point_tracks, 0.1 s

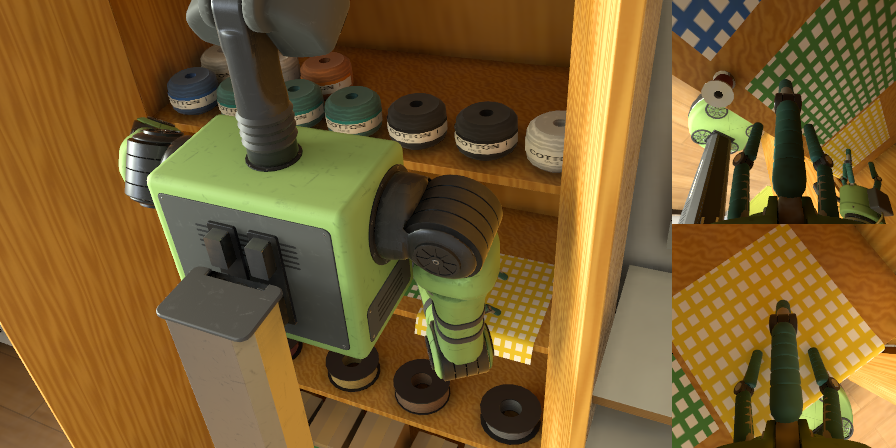R 317 141 1470, 66 33 67, 71 1 -71, 72. L 3 62 1572, 38 58 72, 56 -76 33, 63. Camera 1073, -13 -78 -61
0: (457.6, 275.5, 1.390)
1: (470.9, 290.3, 1.503)
2: (509.6, 293.9, 1.438)
10: (314.6, 219.0, 1.486)
11: (346.8, 236.7, 1.586)
12: (325.7, 266.1, 1.559)

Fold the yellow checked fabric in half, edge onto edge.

0: (466.8, 264.4, 1.387)
1: (483.6, 279.2, 1.496)
2: (517.8, 281.8, 1.436)
10: (325.6, 221.4, 1.482)
11: (357.2, 242.1, 1.574)
12: (344.5, 261.4, 1.560)
